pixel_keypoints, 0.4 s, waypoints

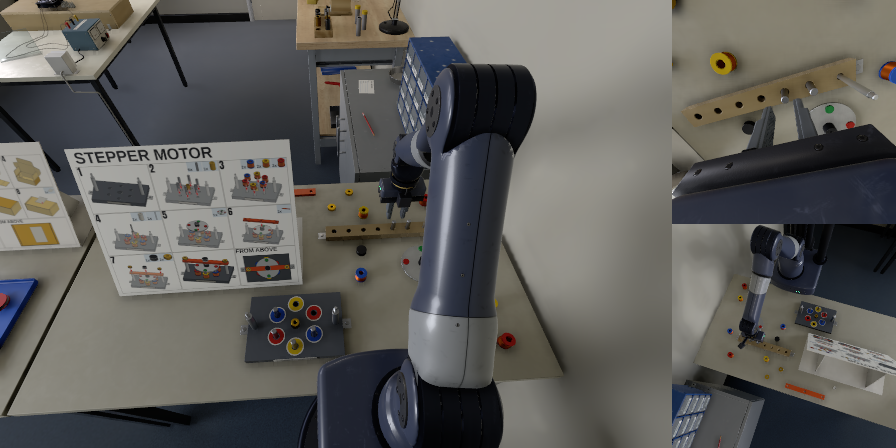R 168 -29 854, 0 61 79, 100 -5 4, 28. Base. Head -3 53. Camera 758, 0 -60 -80

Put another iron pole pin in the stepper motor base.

R564456548 B500500500 E500500
